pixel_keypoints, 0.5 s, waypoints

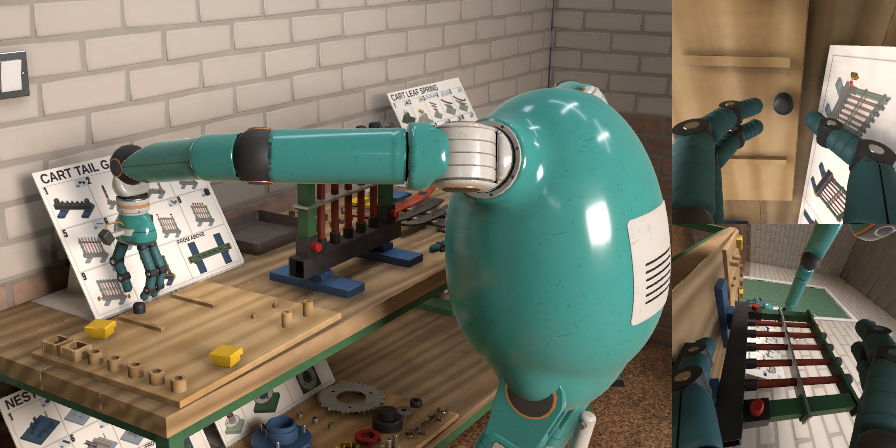R 235 -16 2076, -75 -3 -66, 28 -92 -28, 126, tips 0 -75 146, 12 74 147, -12 74 147. L -368 118 1810, 0 96 27, -81 -16 56, 40, tips 0 29 145, 12 -28 146, -12 -28 146. Base. Camera 1523, -1 -96 -28

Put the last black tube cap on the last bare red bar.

Rt500500500i500500500m500500500 L299512502293600501313608503t500496499i500504499m500504499
